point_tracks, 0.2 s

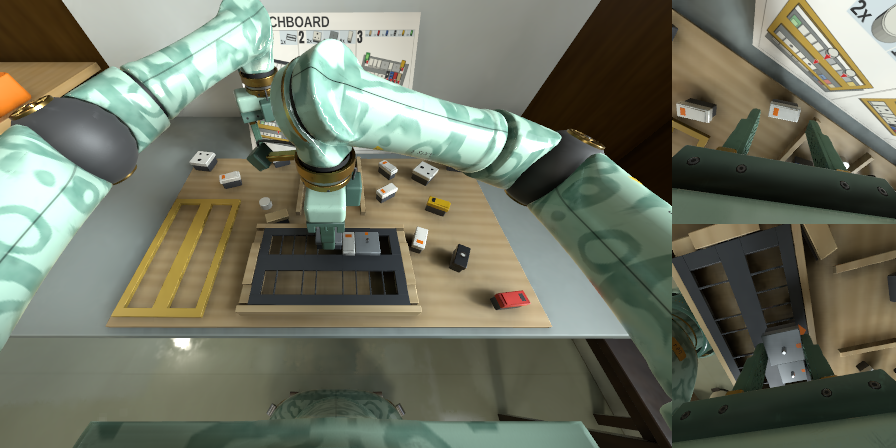R -12 9 376, 0 58 81, 0 -81 58, 44. L -142 -194 535, 1 58 82, 93 -31 21, 60. Base. Head 0 54. Camera 1197, 0 -58 -81
0: (325.0, 173.9, 0.278)
1: (327.2, 244.9, 0.357)
2: (328.1, 213.4, 0.395)
10: (262.0, 88.0, 0.437)
11: (291.8, 137.8, 0.544)
12: (259.0, 145.6, 0.527)
base: (0.000, 0.000, 0.000)
head: (0.000, 0.950)

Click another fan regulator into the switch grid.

0: (326.0, 177.6, 0.284)
1: (328.0, 244.3, 0.365)
2: (328.7, 217.5, 0.397)
10: (263.9, 93.2, 0.446)
11: (292.9, 141.2, 0.552)
12: (260.6, 149.0, 0.535)
